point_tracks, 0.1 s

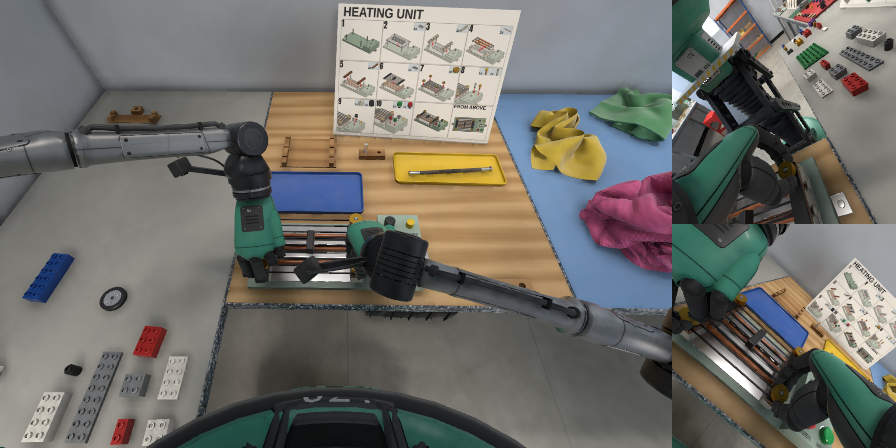R 40 74 556, -1 58 82, -12 -81 57, 17, tips 14 30 124, 24 63 125, 6 61 124, -10 42 56, -22 41 51. L -139 72 557, 0 57 82, -12 -82 56, 17, tips 16 -30 124, 24 -61 125, 6 -63 125, -10 -43 56, -22 -42 51. Base. Head 0 52. Camera 1363, 0 -57 -82
0: (362.5, 226.1, 0.458)
1: (358.8, 272.9, 0.545)
2: (355.5, 254.8, 0.566)
3: (0.014, 0.030, 0.124)
4: (0.024, 0.063, 0.125)
5: (0.006, 0.061, 0.124)
6: (-0.010, 0.042, 0.056)
7: (-0.022, 0.041, 0.051)
10: (241.8, 225.4, 0.458)
11: (258.8, 253.4, 0.567)
12: (258.5, 271.6, 0.546)
13: (0.016, -0.030, 0.124)
14: (0.024, -0.061, 0.125)
15: (0.006, -0.063, 0.125)
16: (-0.010, -0.043, 0.056)
17: (-0.022, -0.042, 0.051)
base: (0.000, 0.000, 0.000)
head: (-0.001, 0.909)

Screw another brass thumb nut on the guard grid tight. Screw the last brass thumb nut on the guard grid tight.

0: (361.2, 226.7, 0.458)
1: (354.6, 268.7, 0.550)
2: (358.6, 258.4, 0.562)
3: (0.020, 0.054, 0.115)
4: (0.021, 0.050, 0.121)
5: (0.005, 0.051, 0.120)
7: (-0.021, 0.041, 0.051)
10: (243.3, 225.4, 0.457)
11: (262.4, 257.4, 0.562)
12: (256.4, 267.7, 0.550)
13: (0.015, -0.052, 0.116)
14: (0.022, -0.051, 0.121)
15: (0.006, -0.053, 0.121)
16: (-0.010, -0.042, 0.056)
17: (-0.021, -0.041, 0.051)
